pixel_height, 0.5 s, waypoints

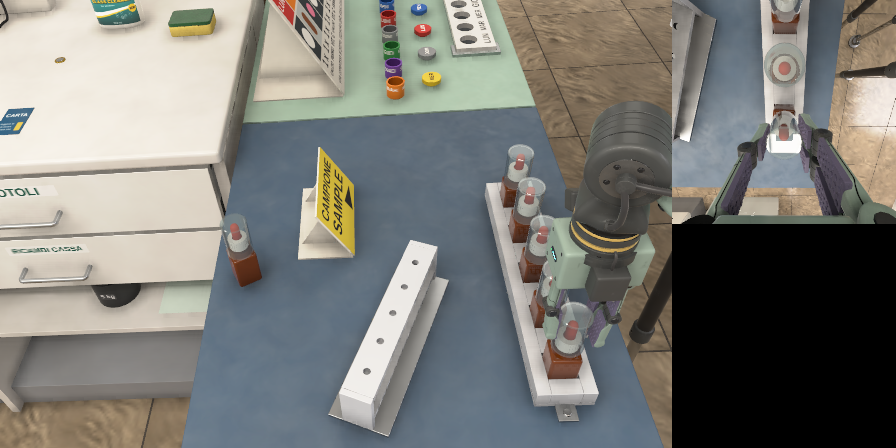R 224 599 412, 0 100 0, 100 0 -1, 35. Base. Camera 715, -6 71 70, 100 8 0

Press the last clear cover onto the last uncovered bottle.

R572324112500500500490 B500500500
